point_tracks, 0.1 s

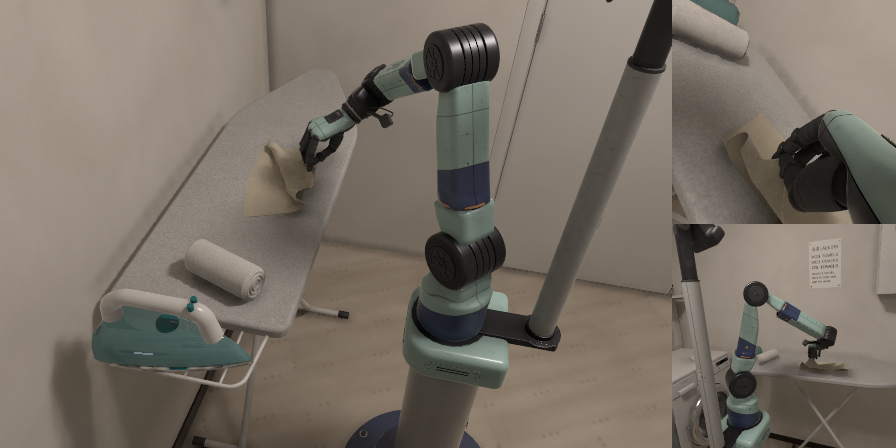R -44 -143 1391, -27 79 55, -88 2 -47, 0, tips 20 63 111, 23 68 128, 4 59 127, -13 57 121, -28 58 110. Camera 1762, 3 -76 -65
0: (329.9, 118.3, 1.325)
1: (320.2, 163.2, 1.396)
2: (312.7, 163.0, 1.386)
3: (0.020, 0.063, 0.111)
4: (0.023, 0.068, 0.128)
5: (0.004, 0.059, 0.127)
6: (-0.013, 0.057, 0.121)
7: (-0.028, 0.058, 0.110)

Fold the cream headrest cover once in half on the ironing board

0: (300.3, 114.3, 1.289)
1: (301.4, 159.4, 1.368)
2: (293.8, 161.1, 1.359)
3: (0.025, 0.079, 0.098)
4: (0.021, 0.056, 0.125)
5: (0.004, 0.055, 0.125)
